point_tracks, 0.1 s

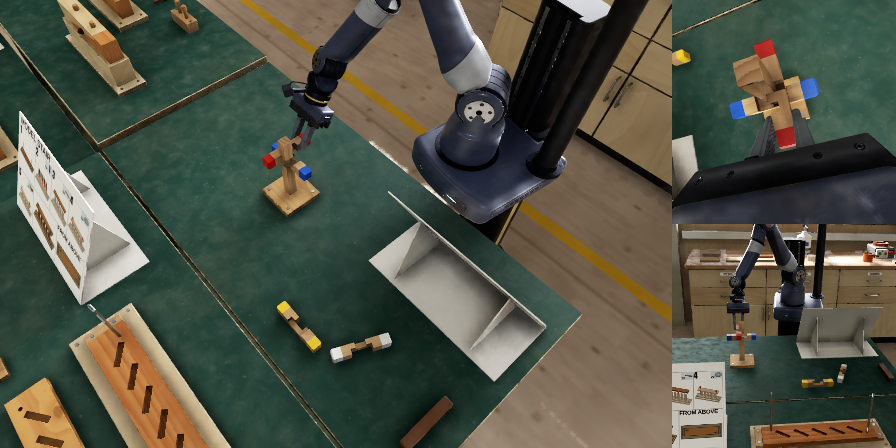R -98 -221 1296, -37 76 54, -66 -62 43, 25. Base. Camera 1902, 0 -56 -83
0: (313.7, 100.1, 1.231)
1: (303.4, 145.0, 1.286)
2: (292.9, 135.7, 1.305)
base: (0.000, 0.000, 0.000)

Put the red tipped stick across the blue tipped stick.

0: (313.6, 100.5, 1.232)
1: (300.5, 142.8, 1.292)
2: (295.5, 138.5, 1.301)
